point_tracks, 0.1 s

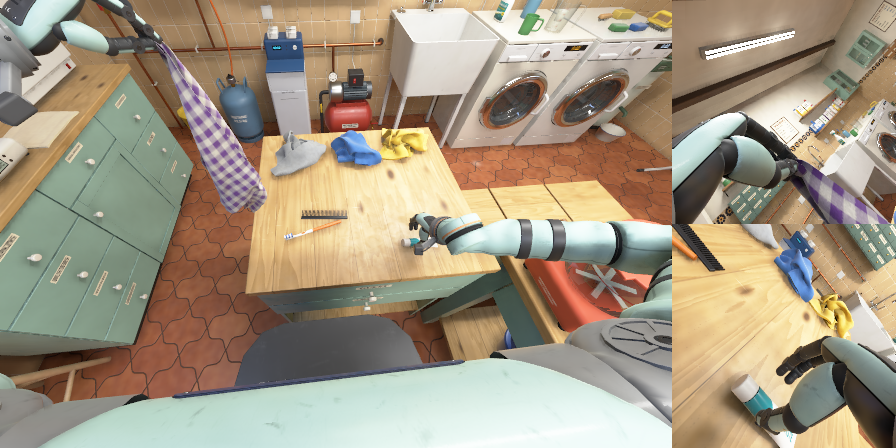R 228 33 639, 0 53 85, -10 -85 52, 42, tips 12 12 105, 18 66 105, 3 66 106. L -245 -237 294, 48 -16 86, -41 83 38, 0, tips 14 -41 102, 16 -48 106, 4 -37 101. Base. Head -6 54. Camera 1425, 1 -53 -85
0: (430.3, 210.5, 0.537)
1: (418.2, 244.2, 0.623)
2: (411.9, 225.4, 0.655)
3: (0.012, 0.012, 0.105)
4: (0.018, 0.066, 0.105)
5: (0.003, 0.066, 0.106)
10: (-21.6, -33.2, 0.190)
11: (147.2, 50.8, 0.298)
12: (148.6, 33.4, 0.290)
13: (0.014, -0.041, 0.102)
14: (0.016, -0.048, 0.106)
15: (0.004, -0.037, 0.101)
base: (0.000, 0.000, 0.000)
head: (-0.100, 0.949)

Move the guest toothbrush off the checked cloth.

0: (414.2, 207.6, 0.539)
1: (404.2, 241.1, 0.626)
2: (398.3, 223.5, 0.656)
3: (0.012, 0.014, 0.105)
4: (0.018, 0.065, 0.105)
10: (-21.8, -33.2, 0.190)
11: (147.0, 50.8, 0.298)
12: (148.4, 33.5, 0.290)
13: (0.016, -0.057, 0.094)
14: (0.017, -0.028, 0.097)
15: (0.004, -0.036, 0.101)
